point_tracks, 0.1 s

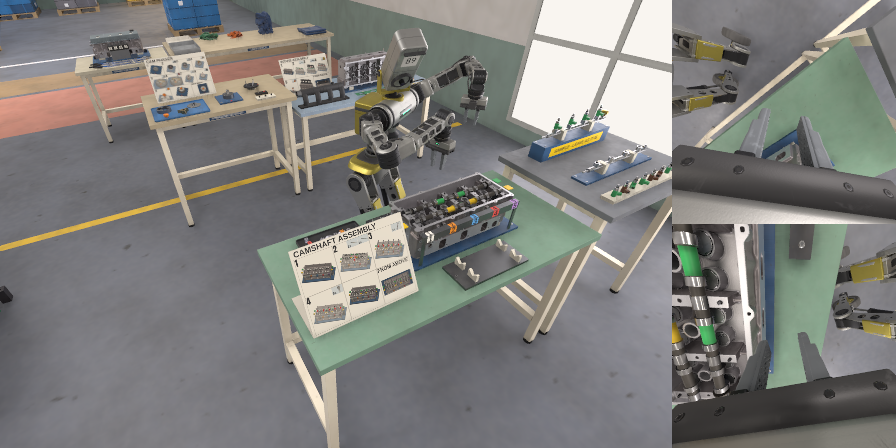R 431 -252 1600, 3 78 62, -68 -44 59, 34. L 635 -483 1784, 3 78 62, 91 24 -34, 34. Base. Camera 1042, -3 -78 -62
0: (440.4, 137.6, 1.525)
1: (441.8, 165.9, 1.584)
2: (431.1, 161.5, 1.616)
10: (473.9, 96.0, 1.710)
11: (474.6, 122.0, 1.775)
12: (462.9, 120.3, 1.793)
base: (0.000, 0.000, 0.000)

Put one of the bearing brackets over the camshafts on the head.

0: (438.6, 138.6, 1.523)
1: (440.0, 166.9, 1.582)
2: (429.6, 162.4, 1.614)
